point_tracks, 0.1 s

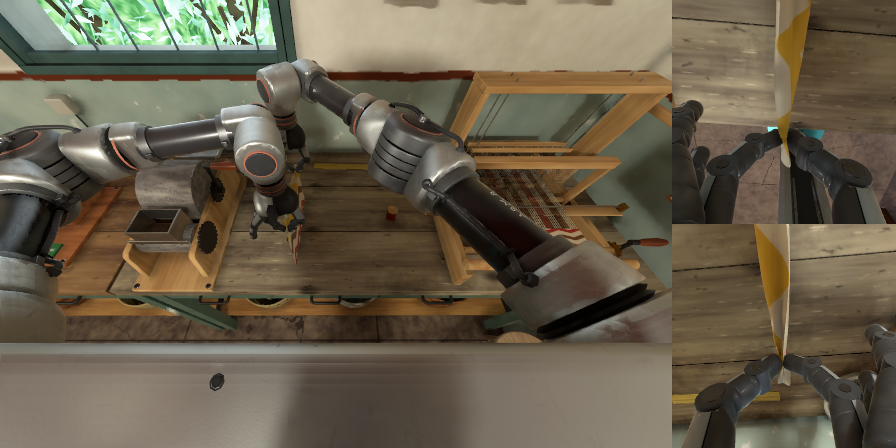R -126 -171 683, 0 56 83, -100 0 0, 0, tips 0 -11 145, 23 77 145, 0 6 147, -23 78 145. L -125 8 563, 0 55 83, 100 0 0, 0, tips 0 10 145, 23 -78 145, 0 -7 147, -23 -78 145. Base. Head 0 56. Camera 1557, 0 -56 -83
0: (286.4, 131.8, 0.583)
1: (296.8, 167.0, 0.683)
2: (290.3, 167.0, 0.683)
3: (0.000, -0.011, 0.145)
4: (0.023, 0.077, 0.145)
5: (0.000, 0.006, 0.147)
6: (-0.023, 0.078, 0.145)
10: (274.4, 194.5, 0.463)
11: (289.1, 226.1, 0.563)
12: (281.2, 226.0, 0.563)
13: (0.000, 0.010, 0.145)
14: (0.023, -0.078, 0.145)
15: (0.000, -0.007, 0.147)
16: (-0.023, -0.078, 0.145)
base: (0.000, 0.000, 0.000)
head: (0.000, 0.977)

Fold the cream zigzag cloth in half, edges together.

3: (0.000, 0.014, 0.132)
4: (0.023, 0.078, 0.145)
5: (0.000, -0.027, 0.124)
10: (274.4, 194.5, 0.463)
11: (289.1, 226.1, 0.562)
12: (281.2, 226.0, 0.563)
13: (0.000, -0.015, 0.131)
15: (0.000, 0.028, 0.124)
